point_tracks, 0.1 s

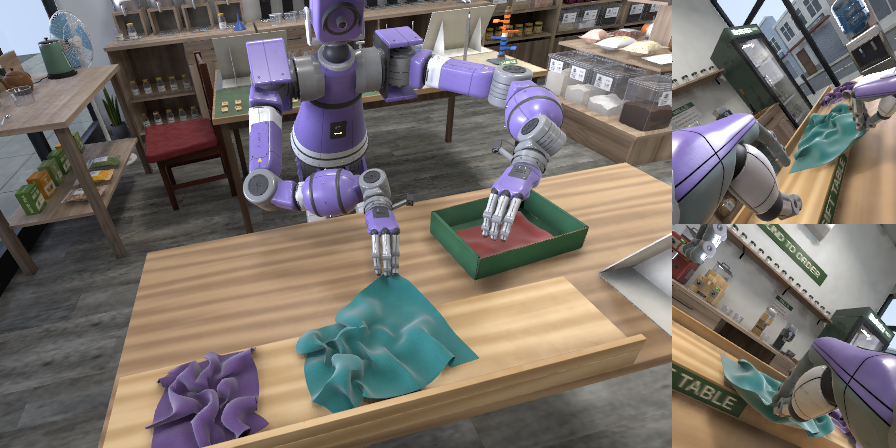R 117 96 853, 6 99 -10, -4 -9 -99, 0, tips 14 42 125, 21 51 126, 4 50 126, -13 47 122. L 312 12 809, -19 95 25, 57 -10 81, 36, tips 15 -22 124, 21 -72 125, 4 -72 125, -13 -73 122. Base. Camera 658, -7 -82 -57
0: (386.7, 211.9, 0.864)
1: (390.6, 268.8, 0.863)
2: (391.5, 269.0, 0.843)
3: (0.014, 0.042, 0.125)
4: (0.021, 0.051, 0.126)
5: (0.004, 0.050, 0.126)
6: (-0.013, 0.047, 0.122)
10: (510.7, 169.8, 0.779)
11: (496.2, 227.8, 0.832)
12: (488.8, 230.9, 0.786)
13: (0.015, -0.022, 0.124)
14: (0.021, -0.072, 0.125)
15: (0.004, -0.072, 0.125)
16: (-0.013, -0.073, 0.122)
base: (0.000, 0.000, 0.000)

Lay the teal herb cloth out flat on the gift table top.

0: (386.4, 211.3, 0.864)
1: (390.2, 268.2, 0.863)
2: (391.2, 268.3, 0.843)
3: (0.017, 0.062, 0.117)
4: (0.020, 0.038, 0.120)
5: (0.005, 0.044, 0.123)
6: (-0.012, 0.047, 0.122)
10: (510.7, 169.7, 0.779)
11: (496.1, 227.7, 0.831)
12: (488.9, 230.8, 0.787)
13: (0.015, -0.021, 0.124)
15: (0.004, -0.073, 0.125)
